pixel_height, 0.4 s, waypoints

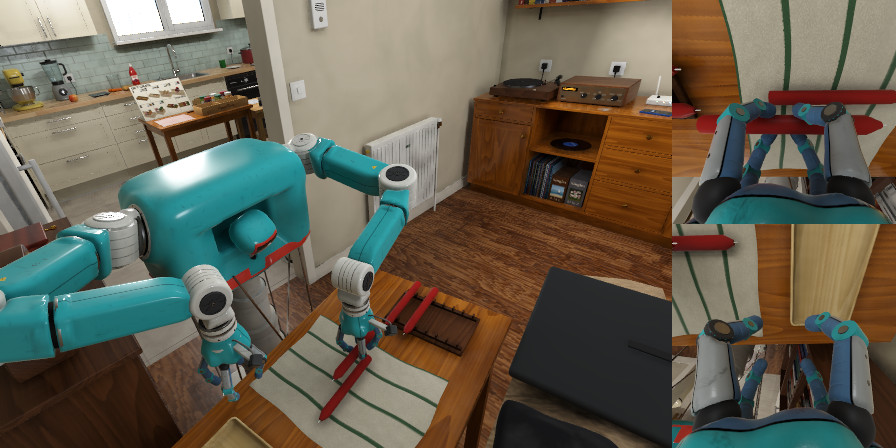R -246 589 448, 0 100 0, -99 0 -12, 63, tips 0 -38 123, 38 0 123, 0 38 123, -38 0 123. L -10 694 587, 1 100 0, 13 0 -99, 28, tips 0 21 122, 21 0 122, 0 -20 122, -20 0 121. Base. Camera 758, -5 51 86, 100 10 0

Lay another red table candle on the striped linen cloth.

R236375169500500500501t500500500i500500501m500500501r500500501 L336363049500500500485t500493497i489500496m500510496r509500496 B500500500
